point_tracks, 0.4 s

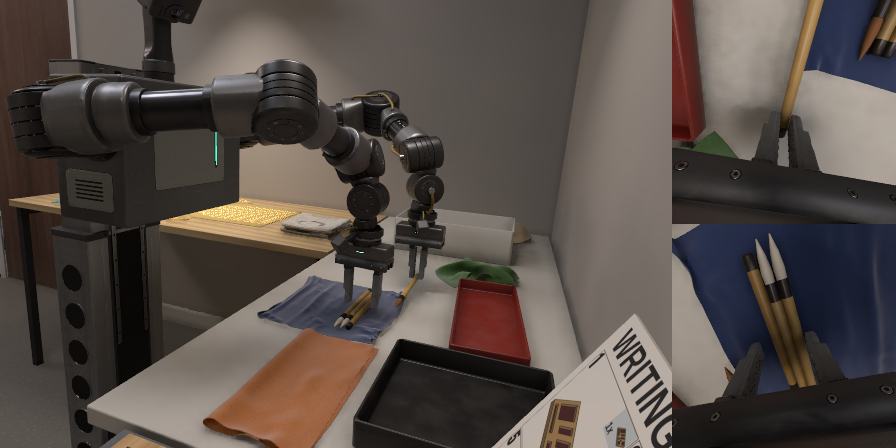R 53 155 928, -5 97 22, -90 -14 42, 48. L 196 119 1081, -5 98 22, -92 -13 36, 11. Base. Camera 1161, 5 -97 -22
0: (364.5, 242.0, 0.902)
1: (375.8, 301.2, 0.914)
2: (345.7, 294.2, 0.942)
10: (420.3, 223.8, 1.056)
11: (409.4, 271.0, 1.087)
12: (422.2, 273.2, 1.076)
base: (0.000, 0.000, 0.000)

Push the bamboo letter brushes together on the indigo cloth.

0: (365.6, 231.1, 0.887)
1: (376.1, 291.7, 0.898)
2: (347.8, 284.4, 0.929)
10: (418.3, 223.4, 1.054)
11: (408.5, 270.8, 1.085)
12: (419.2, 272.6, 1.075)
